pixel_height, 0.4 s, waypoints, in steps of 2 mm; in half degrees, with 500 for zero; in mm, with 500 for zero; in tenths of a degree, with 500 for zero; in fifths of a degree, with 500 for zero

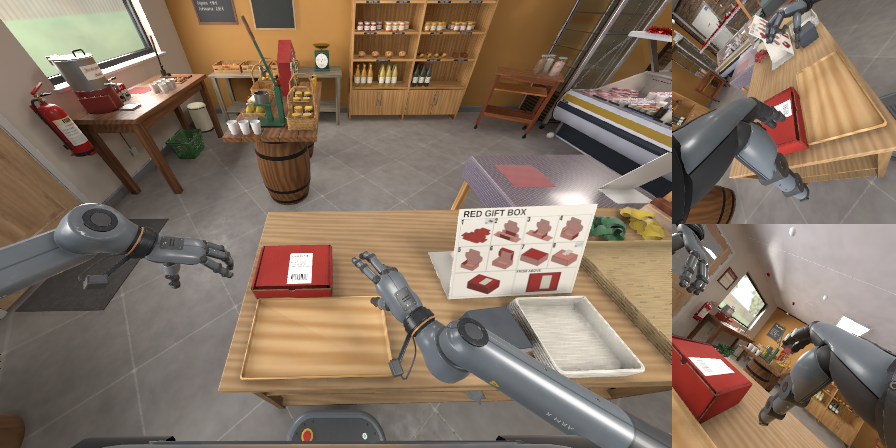R 79 498 288, -39 64 66, -33 -77 56, 96, tips 17 -13 122, 29 106 123, 6 107 125, -13 40 67. L -324 480 288, -2 100 1, -94 -1 -34, 96, tips 17 13 122, 29 -106 123, 6 -107 124, -18 -107 121. Base. Head 0 46. Camera 1521, 0 72 70, 100 0 0

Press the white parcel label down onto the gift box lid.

R368279513500498500500t500500500i500500500m500500500r500500500 L197276522499497499500t500500500i500500501m500500500r500500500 B500500500
